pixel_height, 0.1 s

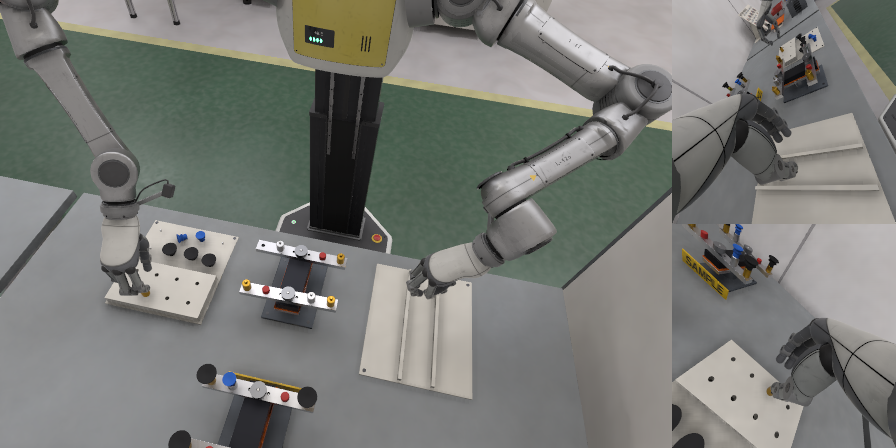R -363 751 406, 0 100 0, -2 0 -100, 30, tips 15 27 134, 26 74 135, 7 74 135, -11 43 71. L 240 726 388, 0 100 0, 98 0 18, 40, tips 14 -23 134, 26 -79 135, 7 -79 135, -11 -43 71. Base. Camera 860, 4 80 60, 100 -5 0

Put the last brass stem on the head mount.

R136279088500500500499t500500500i500500500m500500500r500500500 L430285134t500500500i500500500m500500500r500500500 B500500500
